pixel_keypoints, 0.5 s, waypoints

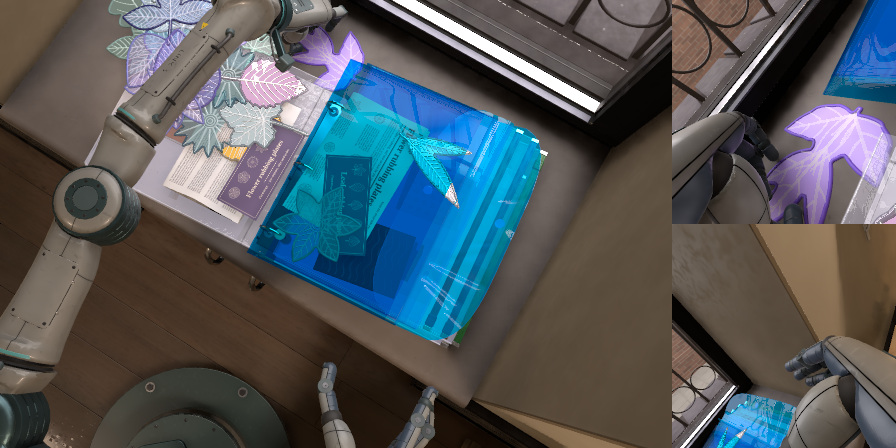R 48 178 714, 17 -82 55, 97 22 3, 93, tips 15 -10 122, 21 103 119, 4 105 123, -13 105 119, -28 101 98. L -38 -312 1107, -1 20 98, -82 56 -13, 26, tips 16 -17 107, 16 -79 105, 7 -36 86, -9 -32 79, -18 -32 70. Camera 1821, 0 -20 -98

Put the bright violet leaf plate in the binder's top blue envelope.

R527886500 L475171504468236504487217503t501500500i500500500m500500500r500500500l500500501
